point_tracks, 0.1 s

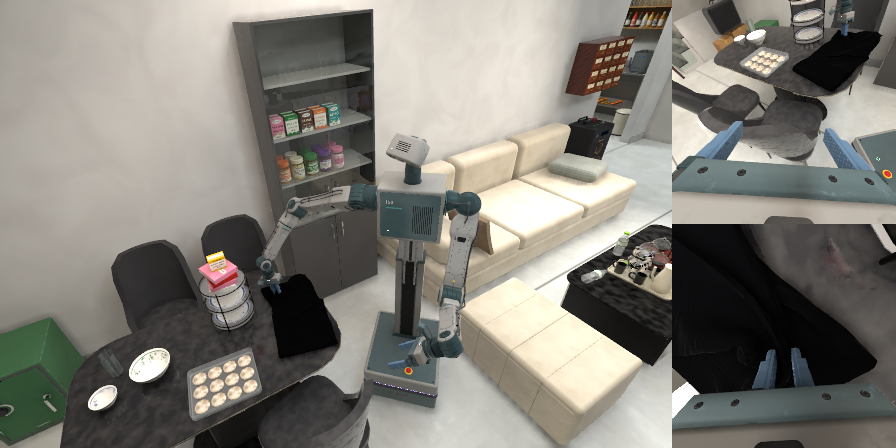R -343 392 1977, 26 83 49, -93 9 35, 20. L 225 483 1246, -75 39 54, 47 -25 84, 110. Camera 2162, -8 -83 -55
0: (268.6, 274.7, 1.919)
1: (279.0, 290.3, 1.970)
2: (273.0, 290.4, 1.984)
10: (425.6, 348.4, 1.182)
11: (401.9, 344.9, 1.301)
12: (390.6, 365.5, 1.191)

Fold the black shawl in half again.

0: (268.5, 274.9, 1.920)
1: (278.9, 290.5, 1.972)
2: (272.8, 290.6, 1.986)
10: (425.4, 348.3, 1.182)
11: (401.7, 344.8, 1.301)
12: (390.3, 365.5, 1.192)
